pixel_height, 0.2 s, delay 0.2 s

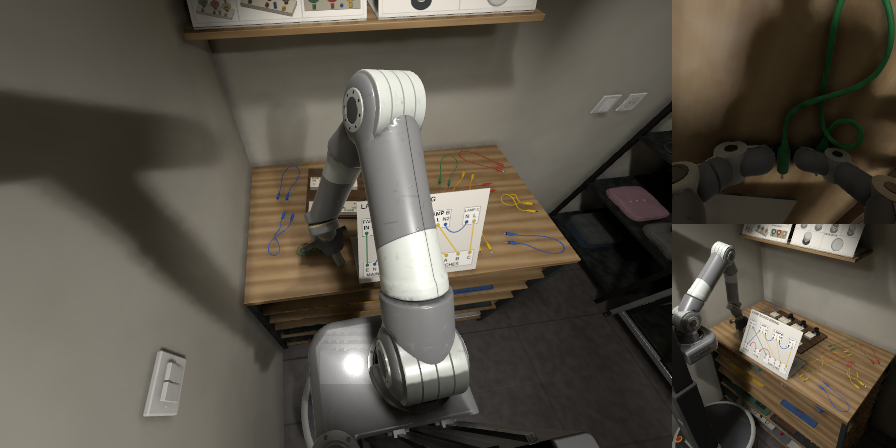R -10 871 494, 11 97 22, -42 -15 89, 16, tips 0 -20 156, 30 125 157, 0 19 160, -30 122 160. Base. Head -9 55. Camera 876, 0 82 57, 100 0 0

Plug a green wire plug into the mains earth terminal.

R332248000501500500493t500502503i500500500m500495500r500504496 B500500500
